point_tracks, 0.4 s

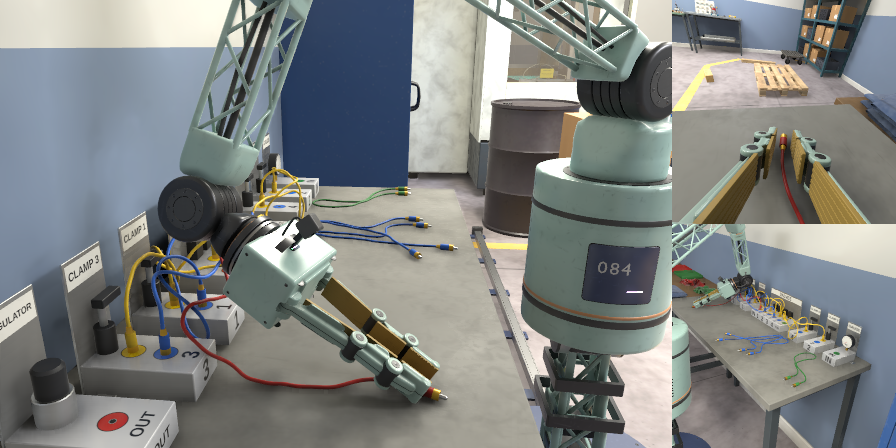R 91 176 647, 79 58 -20, -42 28 -86, 26. Camera 1249, -1 -95 -31
0: (331.5, 309.4, 0.671)
1: (416.6, 361.4, 0.667)
2: (405.0, 381.2, 0.628)

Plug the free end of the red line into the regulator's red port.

0: (331.7, 313.4, 0.673)
1: (413.4, 370.7, 0.658)
2: (408.3, 379.5, 0.641)
